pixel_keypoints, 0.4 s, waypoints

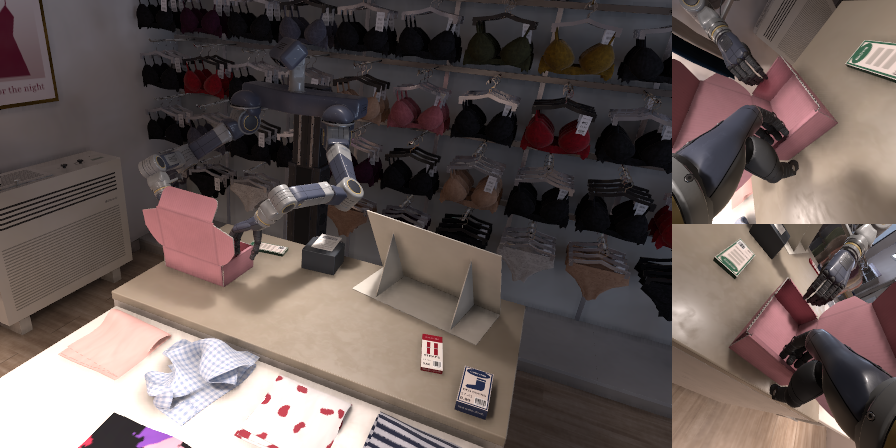R -541 30 1612, -15 96 22, 90 23 -38, 42, tips 15 18 124, 21 77 126, 4 74 125, -12 75 122, -28 77 109. L -290 92 1504, -19 95 23, 88 27 -38, 42, tips 15 -18 125, 21 -76 125, 4 -75 125, -13 -75 122, -27 -78 109. Base. Camera 820, 7 -91 -41

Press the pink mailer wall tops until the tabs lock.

R343455495334504495345509497t500500500i500496499m501502502r500500500l500500500 L413493502418551501400542504t500500500i501498501m500500500r500500500l500500500 B500500500
